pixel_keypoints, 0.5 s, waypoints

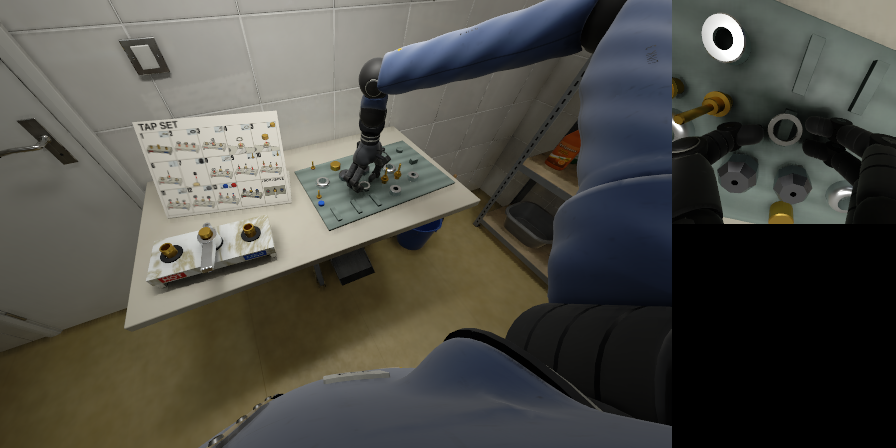R 107 -150 866, 0 65 76, -76 50 -42, 47, tips 0 -35 159, 15 34 160, -15 34 160. Base. Camera 592, 0 -64 -77

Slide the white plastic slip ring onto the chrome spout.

R531399502532436498523445506t500508500i500491500m500491500 B500500500
